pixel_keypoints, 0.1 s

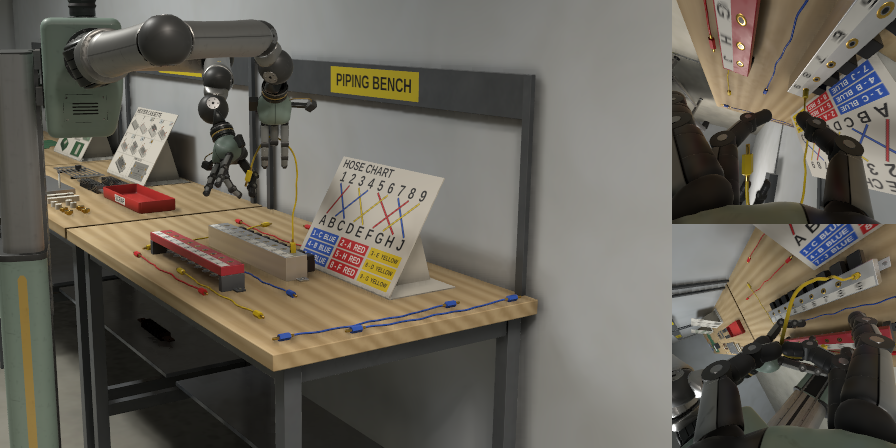R -149 -205 2226, -8 59 80, 9 81 -58, 0, tips 0 -11 129, 23 78 145, 0 5 131, -23 77 145. L -225 -80 2307, 36 90 -25, 64 -5 77, 28, tips 0 24 145, 23 -103 129, 0 -22 147, -23 -103 129. Base. Camera 608, 0 -98 -21

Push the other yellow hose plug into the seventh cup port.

Rt500504498i500500500m500494496r500500500 L384361485407427488396427489t500500500i500501501m500500500r500501501 B500500500
